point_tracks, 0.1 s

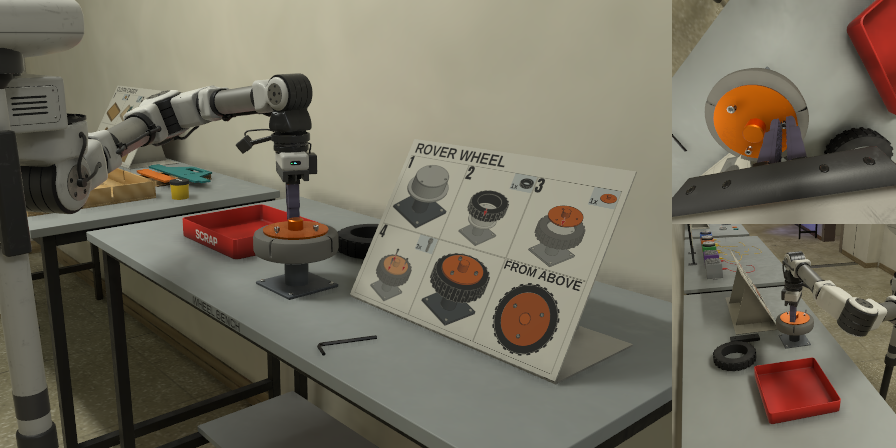R -79 -17 1305, 2 97 25, -19 -24 95, 8. Base. Camera 438, 0 -97 -25
0: (290.2, 149.6, 1.275)
1: (293.3, 215.8, 1.292)
2: (291.3, 212.2, 1.318)
base: (0.000, 0.000, 0.000)

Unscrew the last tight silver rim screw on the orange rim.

0: (290.3, 149.6, 1.274)
1: (295.4, 215.0, 1.298)
2: (289.2, 213.0, 1.313)
